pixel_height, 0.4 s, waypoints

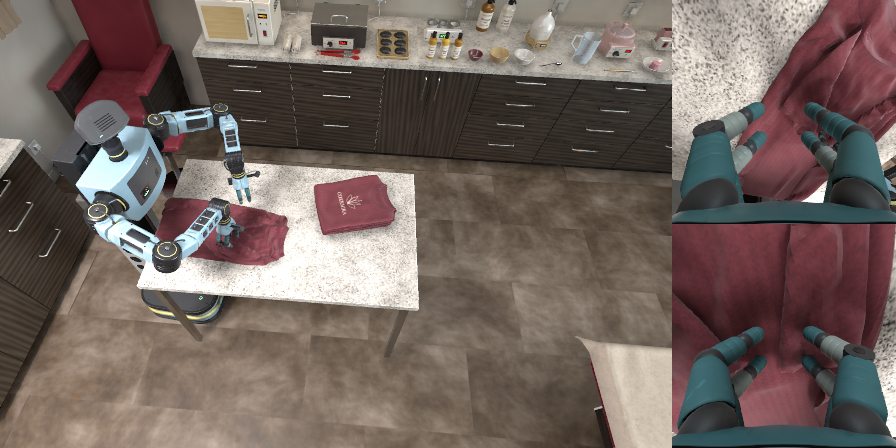R -457 1518 942, -1 100 -8, -34 -8 -94, 40, tips 19 -28 131, 19 28 131, -19 28 131, -19 -28 131. L -399 1414 1106, -1 100 -7, 34 -6 -94, 40, tips 19 29 131, 19 -28 131, -19 -28 131, -19 28 131. Base. Camera 1540, 1 83 56, 100 -1 0

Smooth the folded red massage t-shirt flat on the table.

R229239021500500500460t500520494i500470488m500469489r500531489 L243195126500500500499t500500500i500500500m500500500 B500500500
